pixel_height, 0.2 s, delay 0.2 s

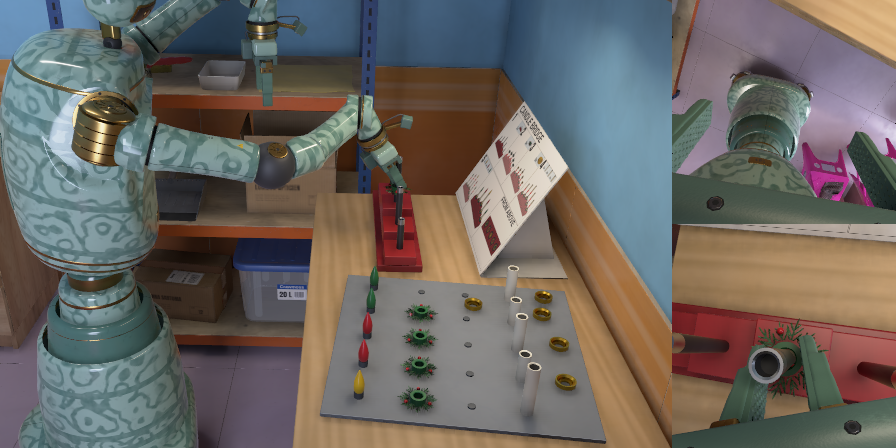R 156 718 1581, 47 87 16, 33 0 -94, 26. L -150 497 1560, 0 100 0, 20 0 -98, 110. Base. Camera 849, 1 47 88, 100 -1 0

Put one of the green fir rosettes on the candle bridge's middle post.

R397191104500500500494 L263091353 B500500500
